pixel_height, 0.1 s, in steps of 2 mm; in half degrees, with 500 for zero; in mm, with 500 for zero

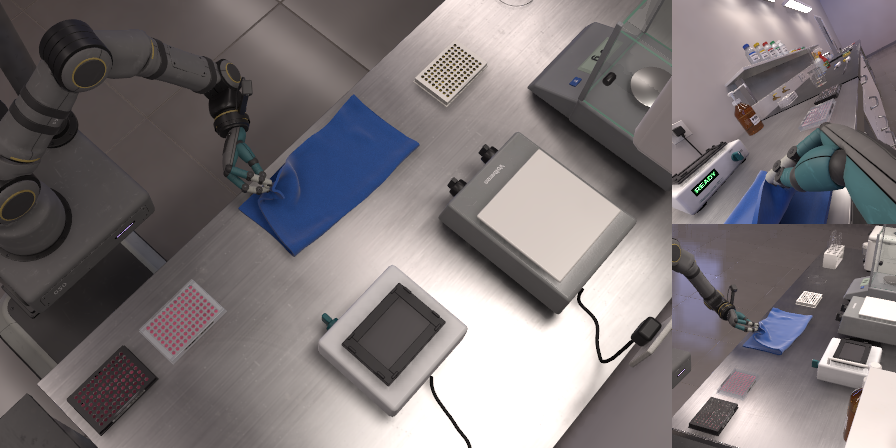R -110 1334 649, 79 19 -58, -59 0 -81, 0, tips 12 41 104, 18 38 104, 4 45 107. Camera 2295, 1 92 39, 100 -1 0

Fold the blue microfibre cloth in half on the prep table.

R261184477497504496500t502518491i497489494m500490495
